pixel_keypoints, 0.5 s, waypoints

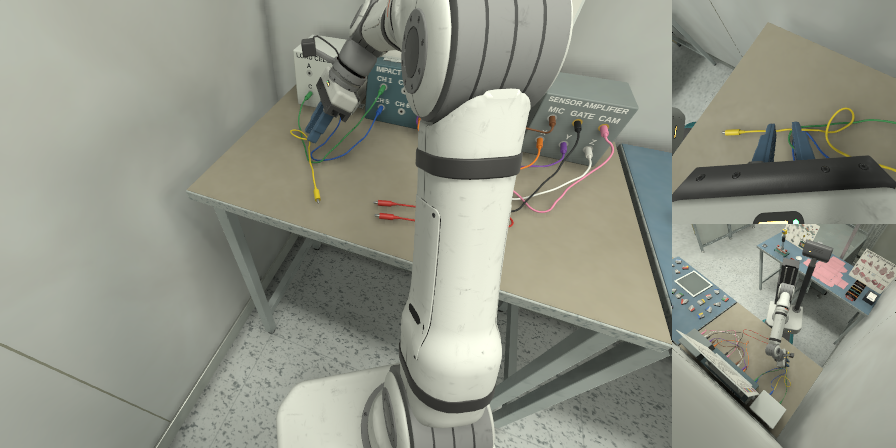R -50 -195 677, -52 63 58, -21 -75 63, 22. Base. Head -10 49. Camera 475, 0 -65 -76

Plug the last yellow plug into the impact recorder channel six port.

R494292506482387478468375465 B500500500
